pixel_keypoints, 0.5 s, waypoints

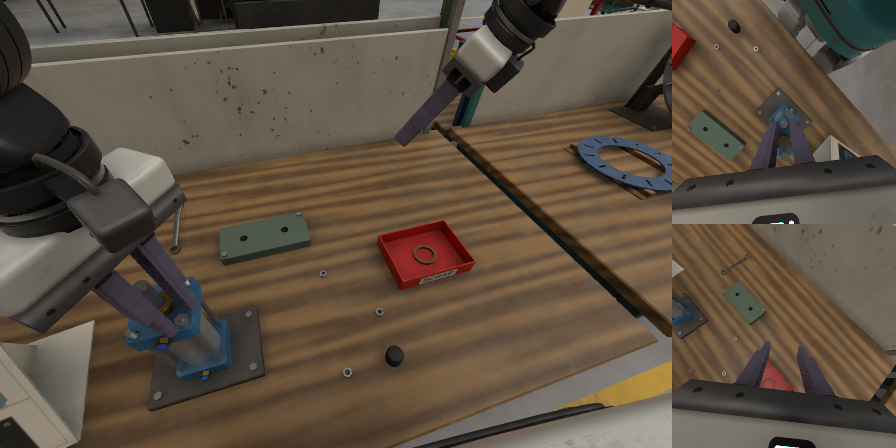R 126 -159 460, -42 38 83, 55 -62 56, 50. L -178 97 304, 0 67 74, -35 69 -63, 21. Base. Camera 493, 0 -67 -74

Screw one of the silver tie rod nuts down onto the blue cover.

R633265500 L271528495346650506332610489 B500500500
